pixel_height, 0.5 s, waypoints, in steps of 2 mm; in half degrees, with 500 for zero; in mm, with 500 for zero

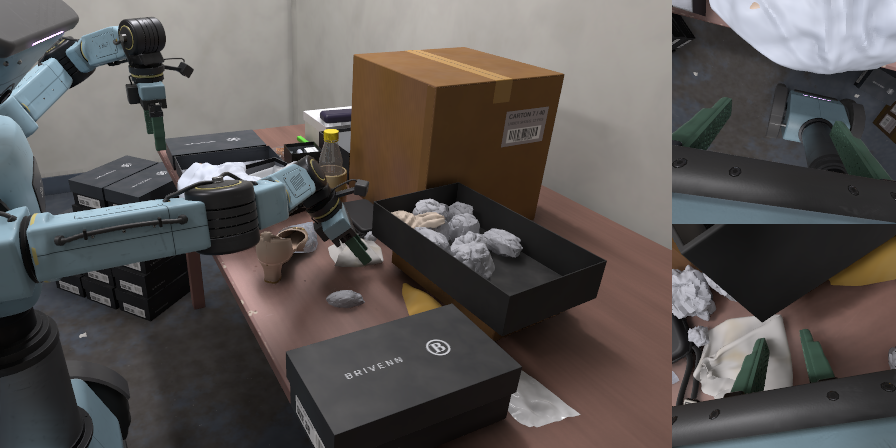R 67 571 978, 58 81 8, 14 0 -99, 36. L -383 385 1142, 0 100 0, 43 0 -90, 110. Camera 1268, 1 46 89, 100 -2 0

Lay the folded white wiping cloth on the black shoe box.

R359255339 L155135442
